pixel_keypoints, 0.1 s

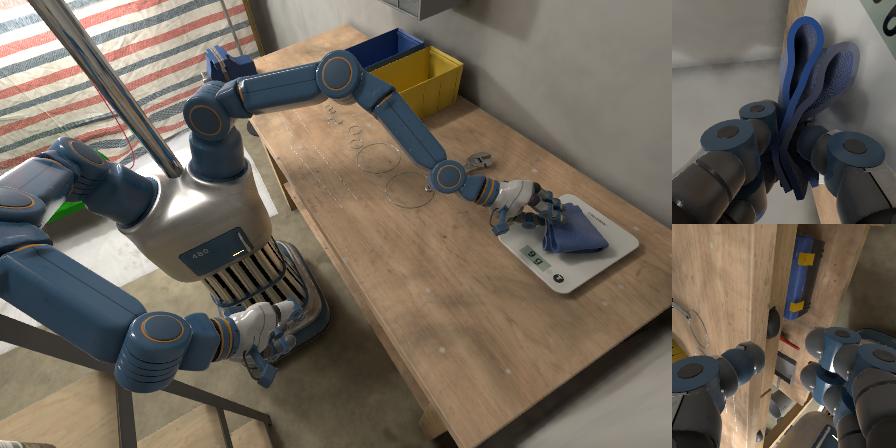R -84 177 559, 64 10 77, -53 78 33, 25, tips 0 -25 116, 15 23 117, -15 23 118. L 433 -19 654, 93 36 -12, -10 52 85, 1, tips 0 14 117, 16 -10 121, -17 -9 120. Camera 642, -14 -59 -80

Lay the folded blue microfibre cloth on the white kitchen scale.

R390667500459635498444664501t500500500i500501501m500500500 L649454504704488501709482509t500484489i500515492m502514493
